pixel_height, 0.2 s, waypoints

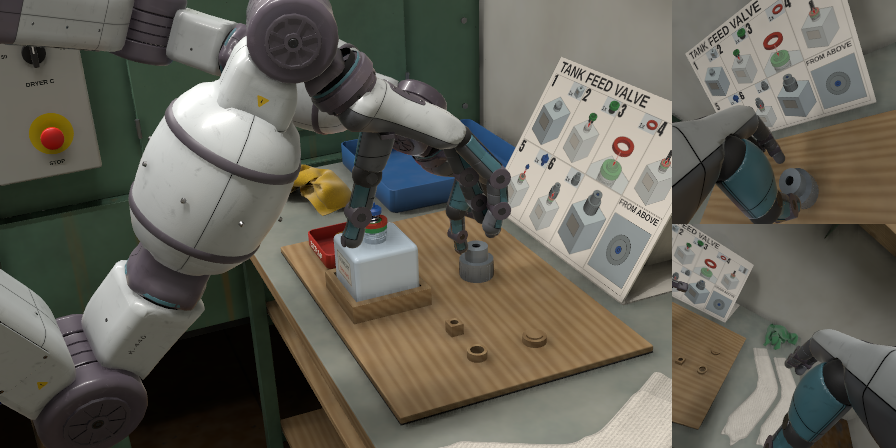R 57 408 856, 1 100 0, 98 -1 18, 119, tips 21 -13 152, 30 130 154, 6 130 155. L 175 648 1300, 0 100 -1, -74 -1 -67, 31, tips 21 -23 153, 21 -93 155, 9 -55 93. Base. Camera 732, -3 43 90, 100 7 0

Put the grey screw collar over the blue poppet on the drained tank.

R419221324500500500500 L475241070500500500501t500500500i500501500m500500500 B500500500
